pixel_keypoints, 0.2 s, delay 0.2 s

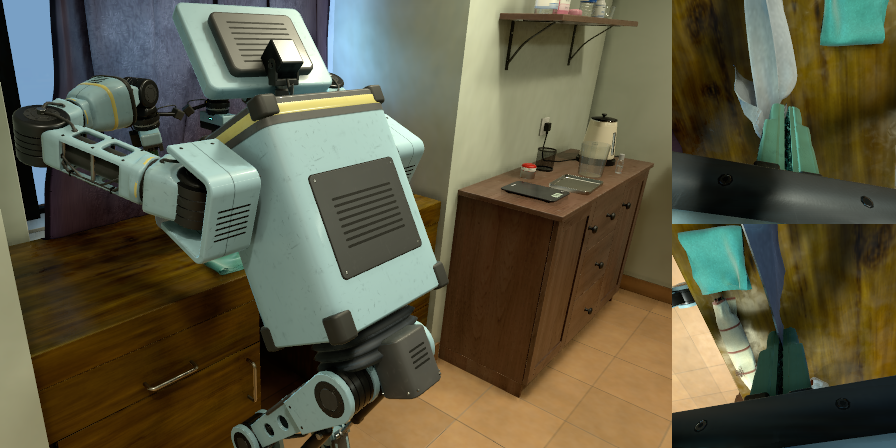R -335 -197 1501, -4 93 36, -73 -28 63, 2. L -466 -142 1371, 4 83 55, 41 49 -77, 2. Base. Camera 1399, 4 -93 -36

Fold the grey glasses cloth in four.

R383333503387397505383396501 L314355500325421500321415501 B500500500
